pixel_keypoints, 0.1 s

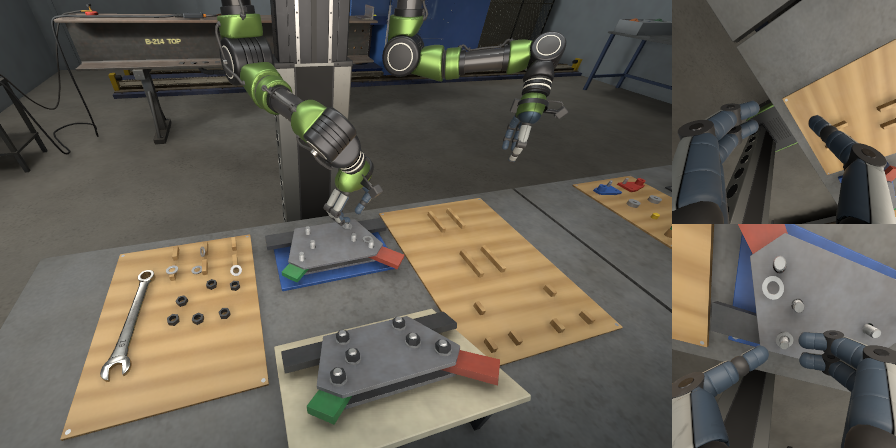R 35 -16 758, -4 78 63, -77 38 -52, 29, tips 0 -24 130, 12 22 131, -12 22 130. L 478 -199 860, -4 77 64, -31 60 -74, 55, tips 0 37 146, 12 -35 146, -12 -36 146. Base. Camera 537, 4 -77 -63

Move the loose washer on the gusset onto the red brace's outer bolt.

R520424491521481502512500483t500499500i500500500m500500500 L692324500675400496672380503i500500500m500500500 B500500500
